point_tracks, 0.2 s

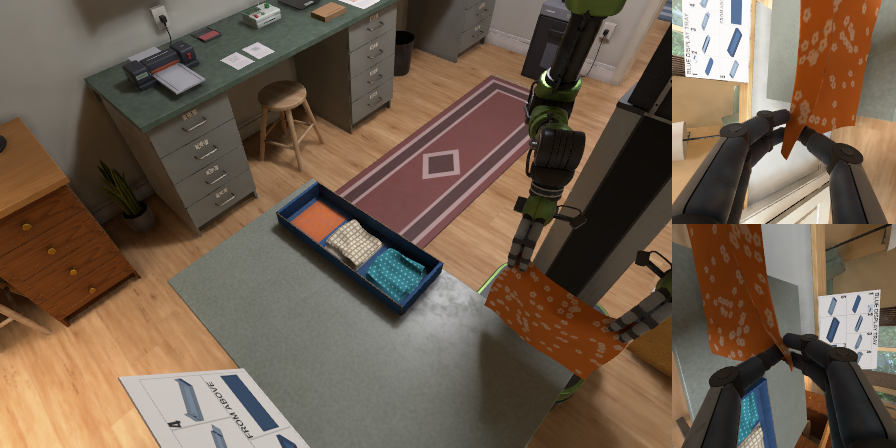R 372 79 819, -37 93 -3, -46 -21 -86, 0, tips 0 -6 143, 12 7 145, -12 7 145. L 514 190 722, -71 68 21, 46 21 86, 0, tips 0 12 145, 12 -2 146, -12 -1 146. Base. Camera 950, -7 -64 -77
0: (538.8, 207.4, 0.823)
1: (518.0, 262.6, 0.828)
2: (517.3, 261.4, 0.811)
3: (0.000, -0.006, 0.143)
4: (0.012, 0.007, 0.145)
5: (-0.012, 0.007, 0.145)
10: (681.0, 286.1, 0.697)
11: (620.7, 329.0, 0.731)
12: (622.4, 329.2, 0.714)
13: (0.000, 0.012, 0.145)
14: (0.012, -0.002, 0.146)
15: (-0.012, -0.001, 0.146)
base: (0.000, 0.000, 0.000)

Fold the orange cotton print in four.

0: (538.6, 207.7, 0.823)
1: (517.8, 263.0, 0.829)
2: (517.1, 261.7, 0.811)
3: (0.000, -0.004, 0.142)
4: (0.012, 0.006, 0.145)
5: (-0.012, 0.005, 0.145)
10: (680.8, 286.5, 0.697)
11: (620.4, 329.3, 0.731)
12: (622.1, 329.6, 0.714)
13: (0.000, 0.007, 0.143)
14: (0.012, 0.002, 0.144)
15: (-0.012, 0.005, 0.143)
